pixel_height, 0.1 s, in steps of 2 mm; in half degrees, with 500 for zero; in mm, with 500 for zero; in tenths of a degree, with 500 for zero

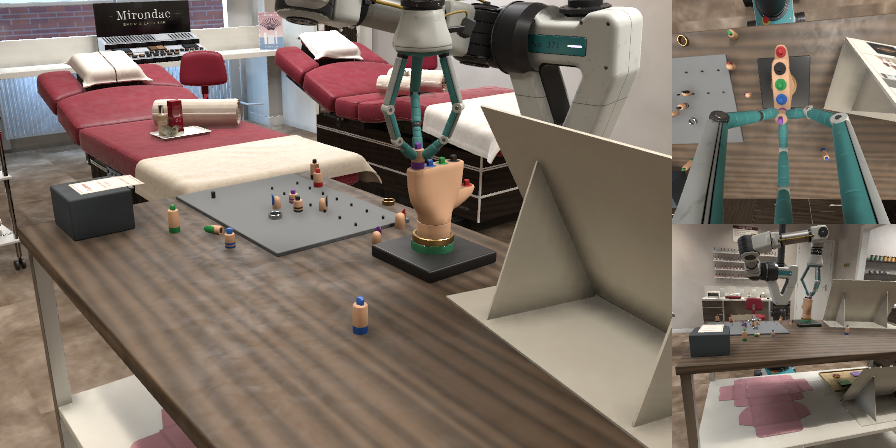R 118 245 1017, 1 100 6, 3 6 -100, 12, tips 0 -16 198, 9 4 197, -11 5 197. Base. Camera 1285, -1 33 94, 100 2 0

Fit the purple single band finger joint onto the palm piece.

R419150520500500500499t499522491i489489494m523482488 B500500500
